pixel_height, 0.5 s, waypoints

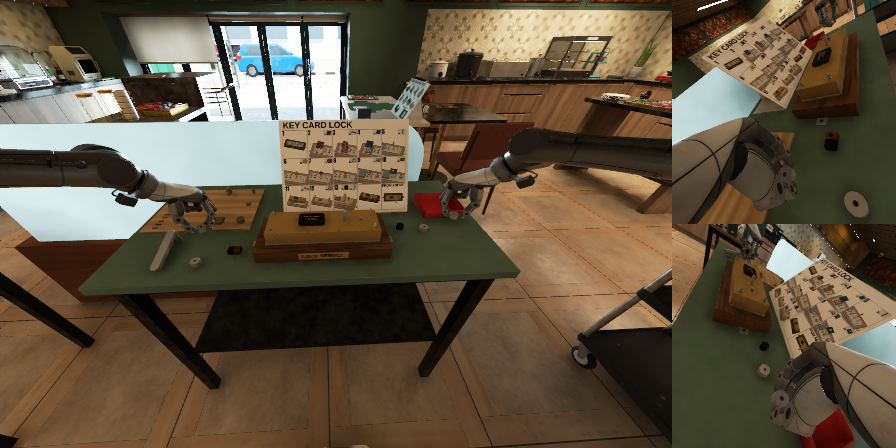R 344 377 532, 0 100 0, -83 0 56, 16, tips 16 33 134, 26 66 135, 7 65 135, -11 46 60. L -367 380 475, 0 100 0, -68 0 -74, 17, tips 16 -34 134, 26 -66 135, 6 -67 135, -11 -45 61. Base. Camera 443, 0 62 79, 100 0 0

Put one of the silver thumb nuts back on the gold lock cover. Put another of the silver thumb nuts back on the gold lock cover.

R454196123500459500486t501516495i498491497m499493497r500501500 L196208120500459500485t501486495i498508498m500508497r500499499 B500500500
